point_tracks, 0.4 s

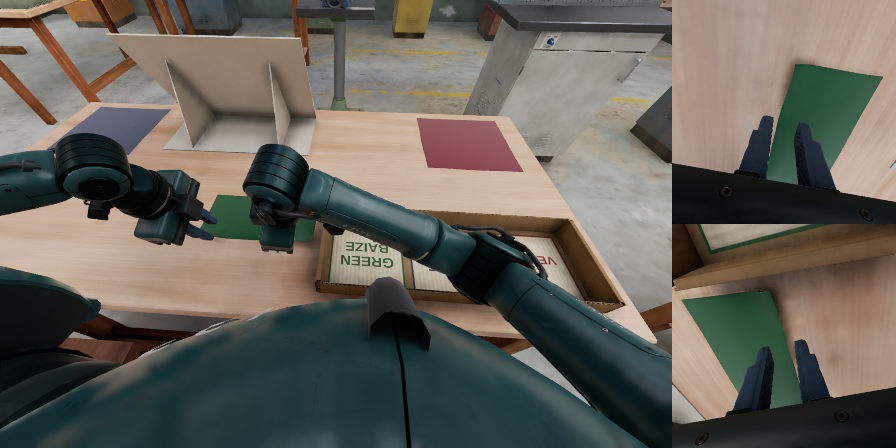R -98 17 483, -15 33 93, -7 94 -34, 22. L -247 8 489, 16 35 92, 7 -94 34, 22. Base. Head 10 52. Camera 443, 0 -62 -79
0: (280.2, 207.8, 0.371)
1: (285.0, 221.7, 0.490)
2: (281.9, 242.8, 0.476)
10: (156.2, 200.0, 0.378)
11: (209.3, 216.8, 0.496)
12: (203.8, 237.5, 0.482)
base: (0.000, 0.000, 0.000)
head: (0.175, 0.907)

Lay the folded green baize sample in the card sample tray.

0: (283.4, 204.4, 0.366)
1: (288.8, 209.6, 0.492)
2: (283.0, 251.0, 0.464)
10: (156.4, 197.7, 0.378)
11: (212.4, 206.9, 0.502)
12: (200.6, 245.9, 0.475)
head: (0.173, 0.907)
